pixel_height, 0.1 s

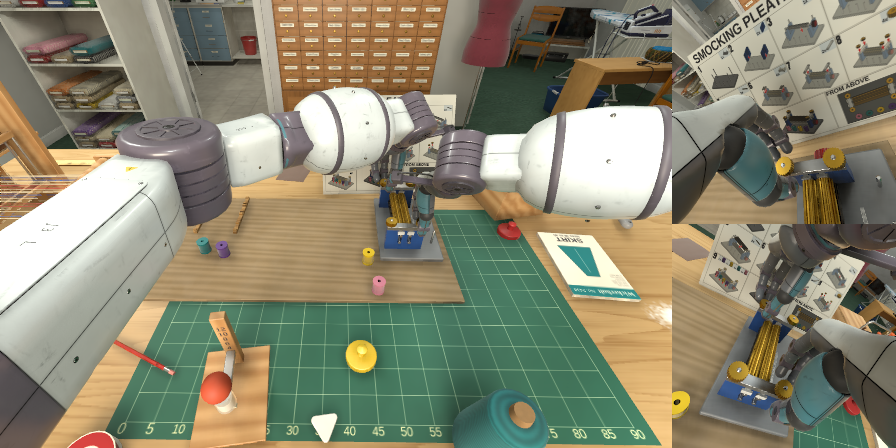R 205 470 545, 1 100 0, 19 0 98, 35, tips 21 30 153, 34 85 155, 9 86 154. L 138 470 719, 0 100 0, 32 0 -95, 34, tips 21 -30 154, 34 -86 155, 9 -85 155. Base. Head 0 41. Camera 585, 0 66 75, 100 0 0

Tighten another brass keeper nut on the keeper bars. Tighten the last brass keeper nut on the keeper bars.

R422220116500481501499t500500500i500500499m500499500 L384179115500480501501t500501500i500500500m500500500 B500500500 E500501
